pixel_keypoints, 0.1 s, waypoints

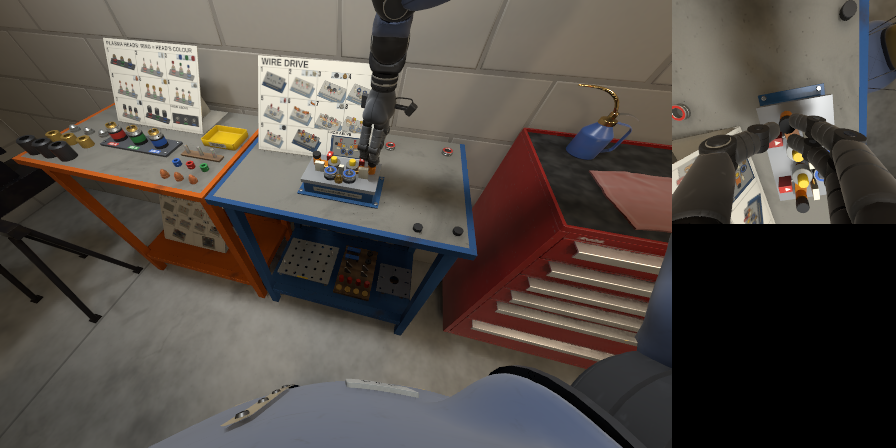R 109 -202 696, 0 64 77, -49 67 -55, 10, tips 0 -17 177, 15 16 178, -15 15 178. Base. Camera 536, 0 -63 -77

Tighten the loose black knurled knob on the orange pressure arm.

R542331498536387504537399493t500500500i500500500m500500500 B500500500
